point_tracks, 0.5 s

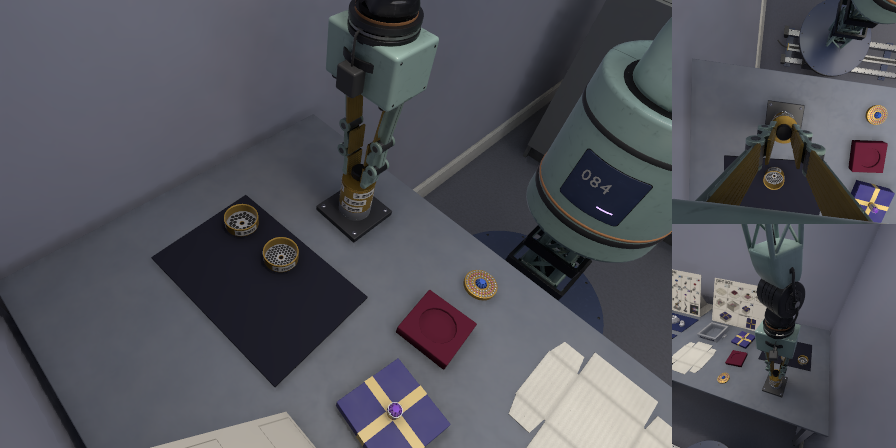R 42 -95 739, -7 61 79, 68 61 -41, 28. Camera 1422, 7 -61 -79
0: (370.0, 105.6, 0.645)
1: (350.2, 157.3, 0.749)
2: (370.9, 173.6, 0.730)

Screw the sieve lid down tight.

0: (369.5, 105.8, 0.644)
1: (347.0, 154.5, 0.753)
2: (374.2, 176.5, 0.726)
